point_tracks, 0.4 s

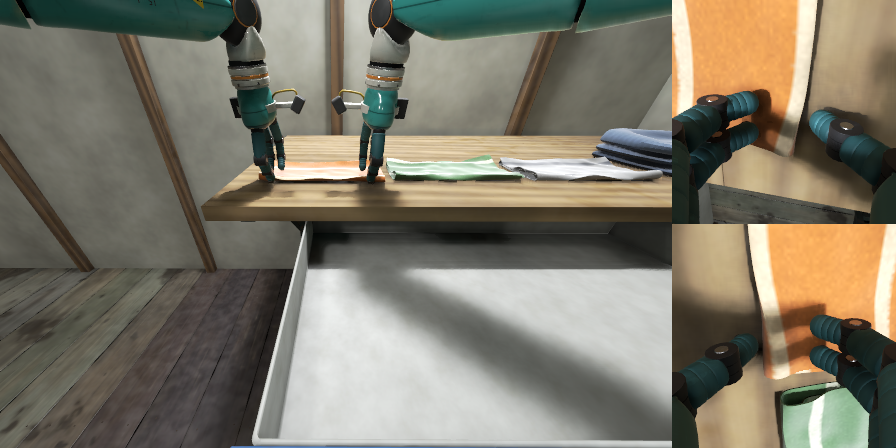R 70 -113 464, -5 76 64, 0 -64 77, 34, tips 0 -26 146, 12 25 147, -12 25 147. L -130 -114 462, 5 76 64, 0 64 -77, 34, tips 0 26 145, 12 -25 146, -12 -25 146. Base. Head 0 30. Camera 979, 0 -87 -50
0: (379.0, 104.2, 0.387)
1: (370.4, 174.5, 0.443)
2: (367.3, 162.5, 0.484)
3: (0.000, -0.026, 0.146)
4: (0.012, 0.025, 0.147)
5: (-0.012, 0.025, 0.147)
10: (255.9, 103.3, 0.385)
11: (269.0, 174.0, 0.441)
12: (274.6, 162.1, 0.483)
13: (0.000, 0.026, 0.145)
14: (0.012, -0.025, 0.146)
15: (-0.012, -0.025, 0.146)
base: (0.000, 0.000, 0.000)
head: (-0.001, 0.524)

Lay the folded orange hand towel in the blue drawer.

0: (378.9, 107.6, 0.390)
1: (370.4, 177.0, 0.446)
2: (367.3, 164.9, 0.488)
10: (256.7, 107.0, 0.389)
11: (269.6, 176.7, 0.445)
12: (275.1, 164.6, 0.487)
13: (0.000, 0.027, 0.145)
14: (0.012, -0.024, 0.146)
15: (-0.012, -0.026, 0.147)
head: (-0.001, 0.526)
